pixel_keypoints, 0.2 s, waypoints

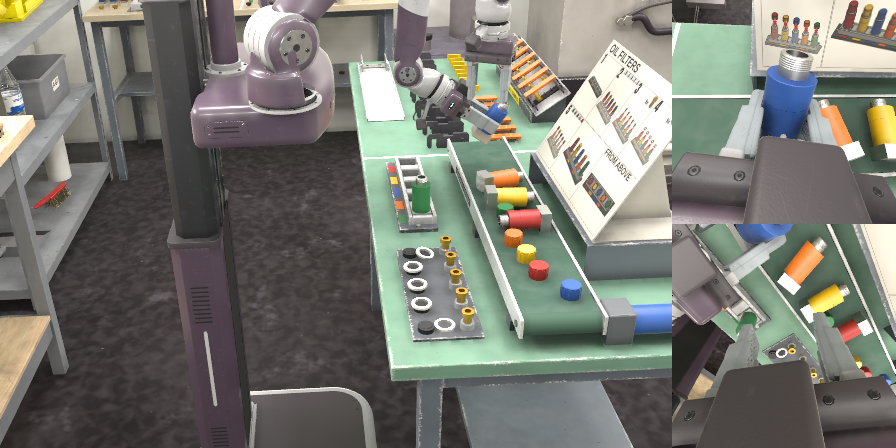R 317 -271 1635, 2 88 47, 92 17 -36, 57. L 349 -229 1757, 85 49 17, -13 52 -84, 39. Base. Camera 1683, -4 -88 -47

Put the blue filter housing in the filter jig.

R660212500638296497674299502 L603327491655353484655348466 B500500500
